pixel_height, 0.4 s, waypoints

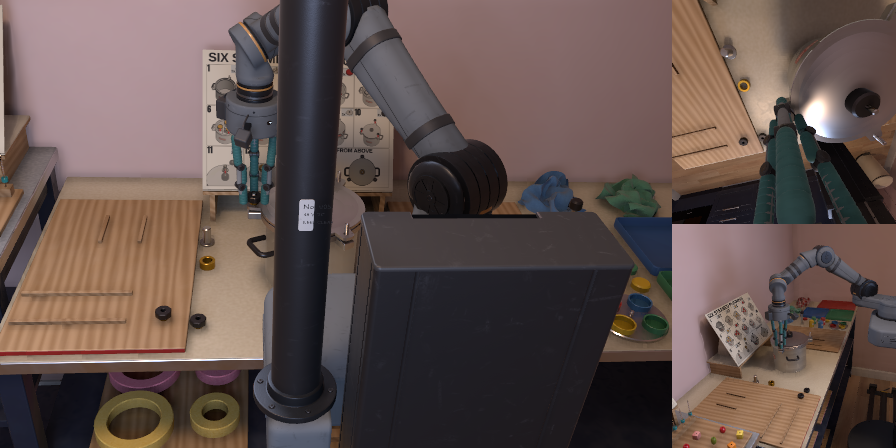R -110 679 1154, 0 100 1, 81 0 58, 30. Base. Camera 864, 4 54 84, 100 -7 0

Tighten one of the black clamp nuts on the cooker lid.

R253193185500500500514 B500500500
